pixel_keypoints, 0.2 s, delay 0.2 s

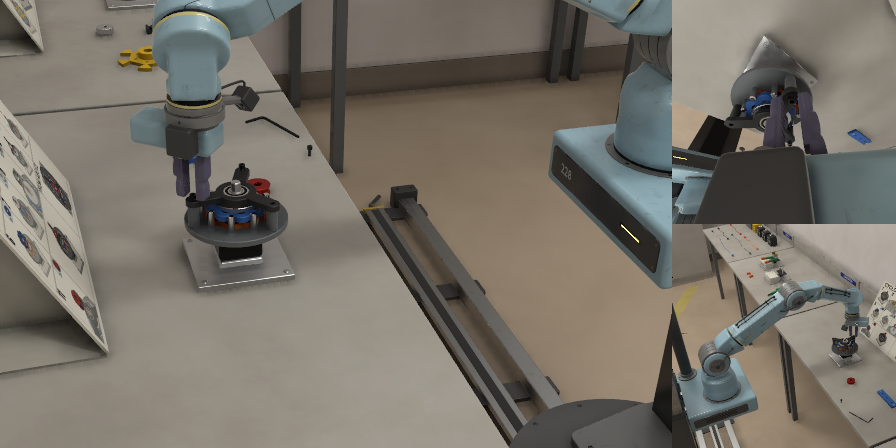R -164 -43 1331, -2 87 50, -93 -21 32, 15. Base. Camera 743, 2 -87 -49

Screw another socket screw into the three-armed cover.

R358304503377441509348445496 B500500500
